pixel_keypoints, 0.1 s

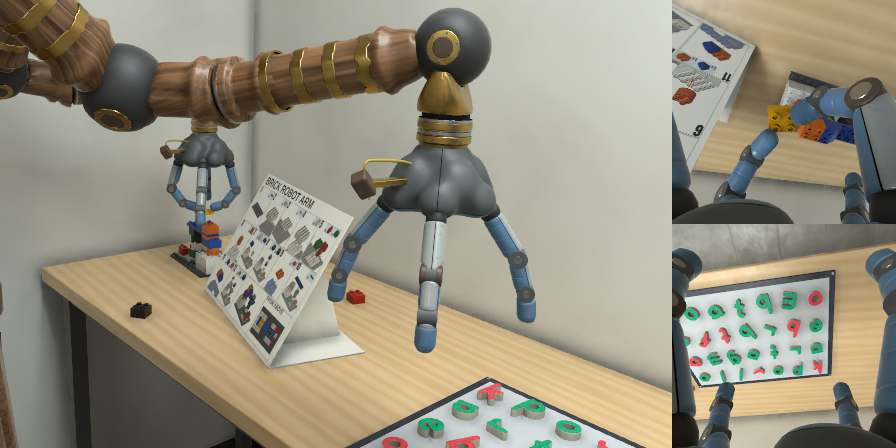R 109 87 774, -5 97 25, 17 -24 96, 195, tips 0 -110 179, 109 0 179, 0 109 179, -109 0 179. L -307 -32 1542, -5 97 24, -99 -2 -14, 25, tips 0 22 163, 132 0 168, 0 -23 163, -132 0 168. Base. Camera 540, 5 -97 -25

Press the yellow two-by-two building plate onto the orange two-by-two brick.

R601459500t500500500m500500500 L372403533366477536378477531t500498498i500500500m500503499r499500499 B500500500
